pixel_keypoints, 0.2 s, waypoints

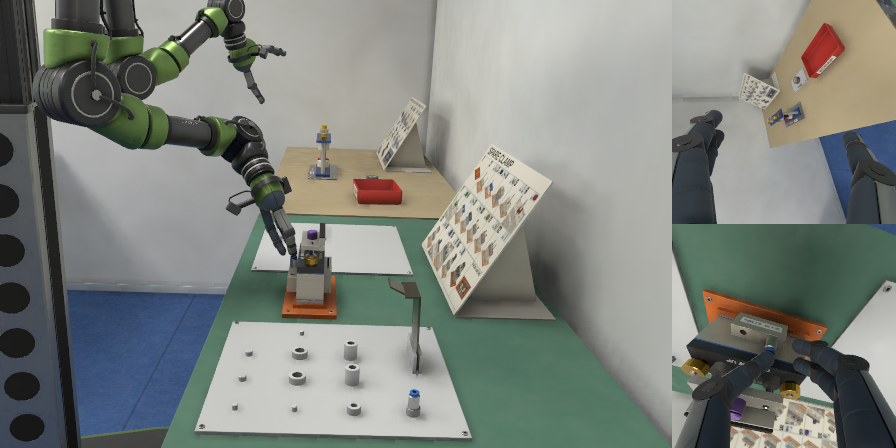R -94 45 1221, 33 91 26, -36 -14 92, 19, tips 0 -19 144, 12 17 147, -12 17 147. L -189 -425 1755, 53 31 79, -35 93 -13, 126, tips 0 75 145, 12 -74 147, -12 -74 147. Base. Camera 1282, 4 -96 -28

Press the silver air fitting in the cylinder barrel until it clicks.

R431452498454537503449532498t500502502i500500500m500501500 L407245500425312500444243500 B500500500
